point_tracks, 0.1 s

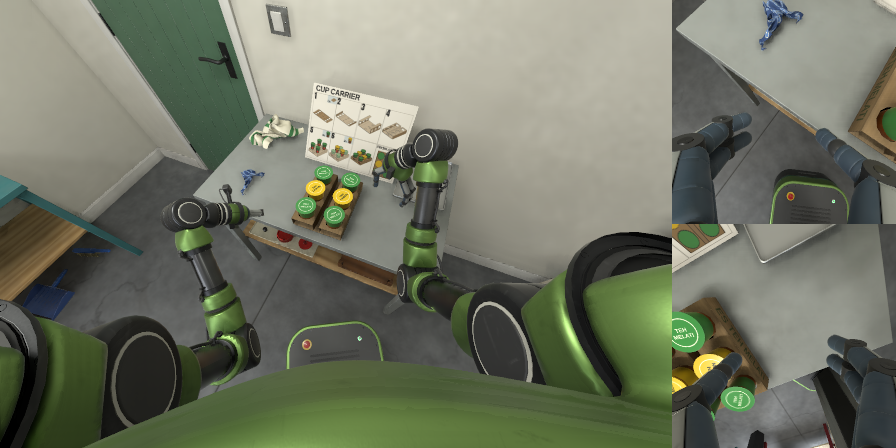R 175 -104 729, 1 51 86, 75 56 -35, 93, tips 0 -56 145, 12 55 146, -12 55 147. L -302 -27 750, -8 0 100, 99 -13 8, 69, tips 0 44 144, 12 -43 145, -12 -42 145. Base. Head -6 60. Camera 1536, 0 -50 -87
0: (397.2, 163.8, 0.626)
1: (374.7, 182.3, 0.749)
2: (403.8, 200.2, 0.710)
3: (0.000, -0.056, 0.145)
4: (0.012, 0.055, 0.146)
5: (-0.012, 0.055, 0.147)
10: (231.1, 213.1, 0.630)
11: (258.4, 213.1, 0.753)
12: (231.2, 216.5, 0.746)
13: (0.000, 0.044, 0.144)
14: (0.012, -0.043, 0.145)
15: (-0.012, -0.042, 0.145)
base: (0.000, 0.000, 0.000)
head: (-0.104, 1.046)

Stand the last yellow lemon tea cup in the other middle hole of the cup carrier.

done
